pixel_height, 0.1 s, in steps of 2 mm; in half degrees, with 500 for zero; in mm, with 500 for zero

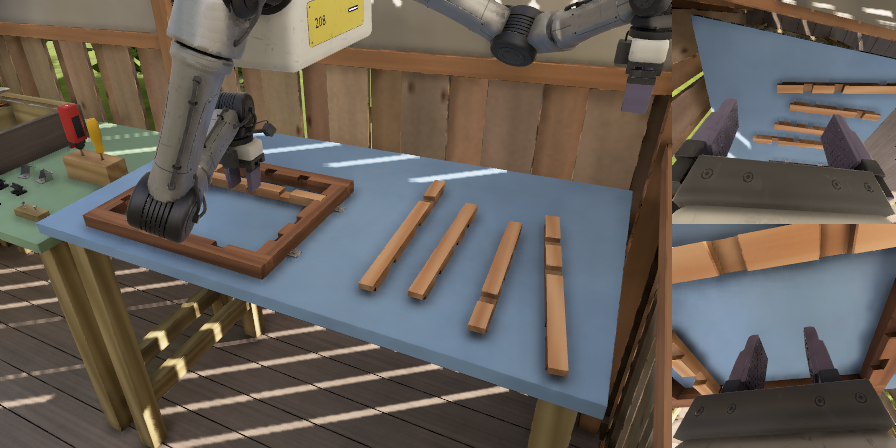R -236 536 1088, 0 100 0, 90 0 -43, 43. L 520 318 924, 0 100 0, -47 0 -88, 94. Camera 1465, -2 52 86, 100 5 0

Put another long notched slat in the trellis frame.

R266187465500499500500 L635095573500500500500
